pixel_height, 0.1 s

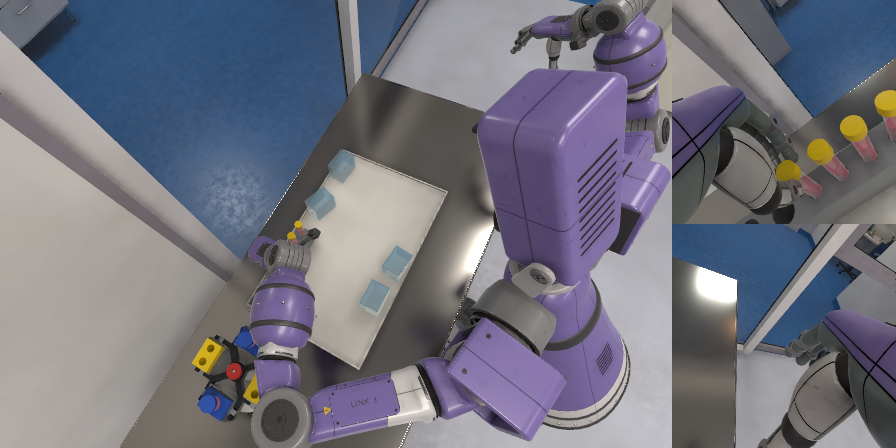R 410 747 748, 0 100 0, -56 0 83, 96, tips 15 -12 123, 21 106 124, 4 106 125, -12 107 122. L -249 906 314, 0 100 0, 84 0 -54, 14, tips 16 -32 124, 24 -62 125, 6 -61 125, -10 -40 62. Base. Camera 1030, -10 91 41, 99 11 0

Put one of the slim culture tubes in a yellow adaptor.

Rt500500500m500500500r500500500 L275258123500500500486t501491497i499505499m500505499r500500497
